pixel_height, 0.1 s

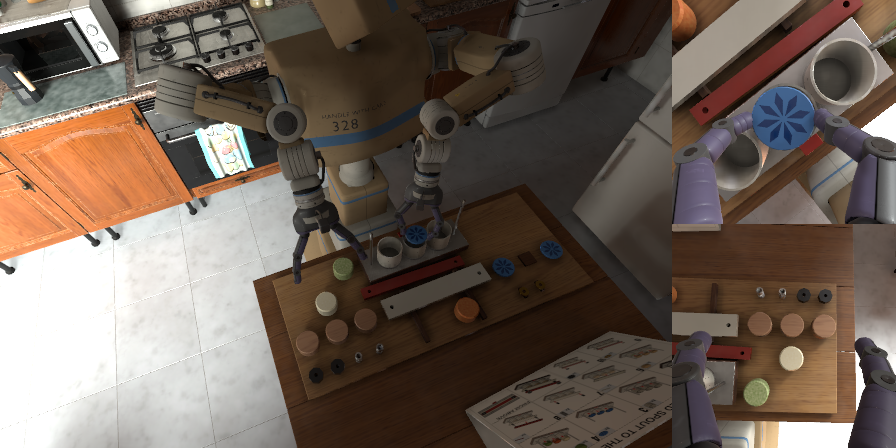R -63 704 382, 19 84 -50, -94 0 -35, 126, tips 0 -74 146, 0 74 147. L 155 847 550, -11 92 -39, -96 0 27, 51, tips 0 34 146, 0 -34 146. Base. Camera 963, -6 82 57, 100 7 0

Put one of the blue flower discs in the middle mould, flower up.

R329265258500500500500t500500500i500500500 L415233109499500501485t500489498i500517497 B500500500
